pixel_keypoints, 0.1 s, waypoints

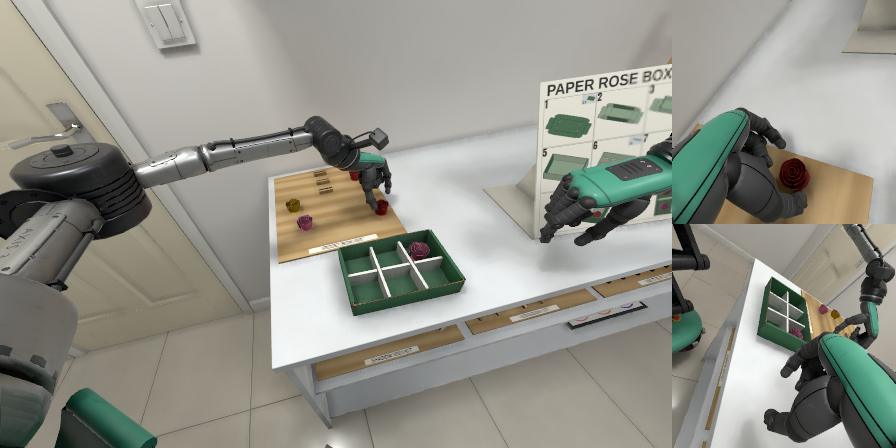R 370 22 388, -4 73 68, -100 -8 3, 25, tips 14 19 125, 15 75 125, 7 43 74, -10 40 66, -22 40 59. L 109 -66 586, 33 79 52, -56 60 -57, 36, tips 15 -11 124, 15 -82 126, 7 -43 74, -10 -41 66, -22 -39 59. Base. Head 23 29. Camera 1191, -10 -73 -68

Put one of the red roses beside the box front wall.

R791422498743521498710517500t500500500i500500500m499500500r500500500l500500500 L530397519536475514549455520t500500500i500500500m500500500r500500499l500500499 B500500500
